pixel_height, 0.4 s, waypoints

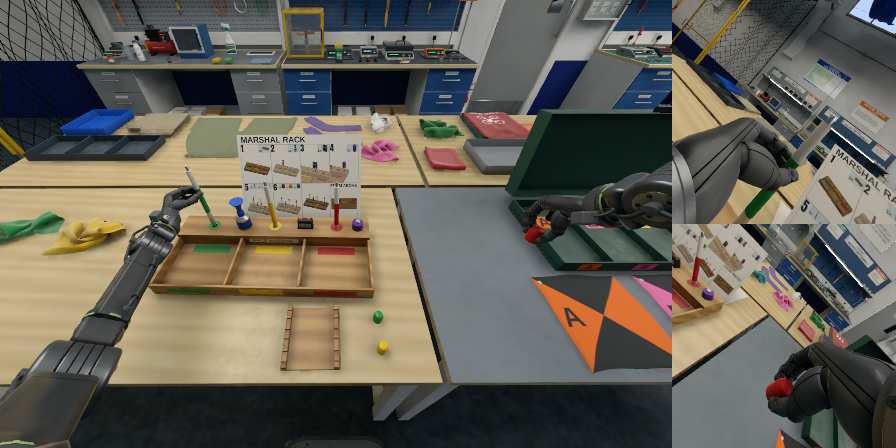R 398 362 333, 0 100 0, -4 0 100, 18, tips 12 24 104, 20 54 105, 5 54 105, -9 36 47, -19 35 43. L -407 443 572, 63 4 77, 76 14 -63, 9, tips 12 -29 105, 17 -51 105, 3 -50 105, -11 -47 102, -23 -47 92. Base. Head 0 45. Camera 639, 0 71 71, 100 0 0

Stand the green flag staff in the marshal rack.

R534233277500500500485t500515495i499494498m500490496r500500500l500500500 L197193188500500500491t500488496i500507498m500503499r501502499l500499500 B500500500
